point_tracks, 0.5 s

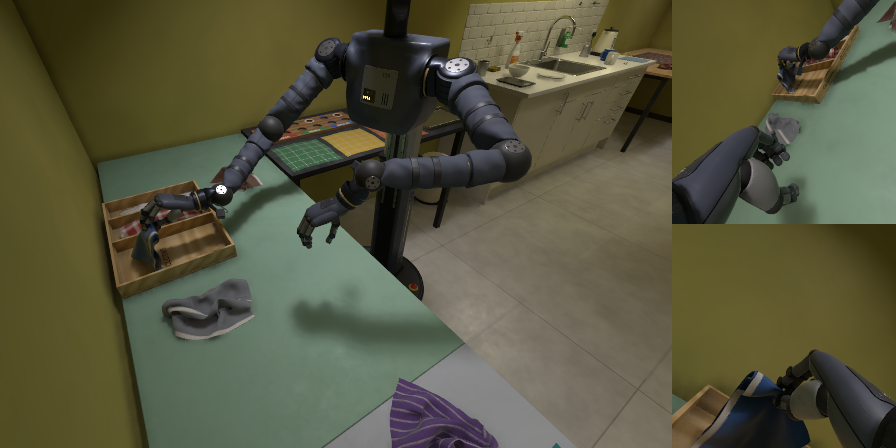R -540 8 949, -70 72 0, -47 -46 -76, 0, tips 17 40 125, 24 55 127, 5 54 127, -13 47 122, -28 49 110. L -44 38 850, -9 81 58, 99 4 10, 34, tips 15 -22 124, 21 -71 125, 4 -71 125, -13 -72 122, -28 -73 109. Base. Camera 732, 2 -79 -61
0: (177.1, 195.9, 0.949)
1: (151.3, 227.3, 0.956)
2: (145.0, 224.1, 0.941)
3: (0.017, 0.040, 0.125)
4: (0.024, 0.055, 0.127)
5: (0.005, 0.054, 0.127)
6: (-0.013, 0.047, 0.122)
7: (-0.028, 0.049, 0.110)
10: (321.2, 197.8, 0.780)
11: (328.5, 237.9, 0.852)
12: (307.7, 237.1, 0.847)
13: (0.015, -0.022, 0.124)
14: (0.021, -0.071, 0.125)
15: (0.004, -0.071, 0.125)
16: (-0.013, -0.072, 0.122)
17: (-0.028, -0.073, 0.109)
base: (0.000, 0.000, 0.000)

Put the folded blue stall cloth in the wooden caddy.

0: (187.5, 198.4, 0.970)
1: (163.0, 229.4, 0.979)
2: (157.0, 226.5, 0.964)
3: (0.018, 0.066, 0.114)
4: (0.020, 0.040, 0.120)
5: (0.005, 0.045, 0.122)
10: (321.3, 197.9, 0.780)
11: (328.5, 238.0, 0.852)
12: (307.9, 237.2, 0.847)
13: (0.015, -0.023, 0.124)
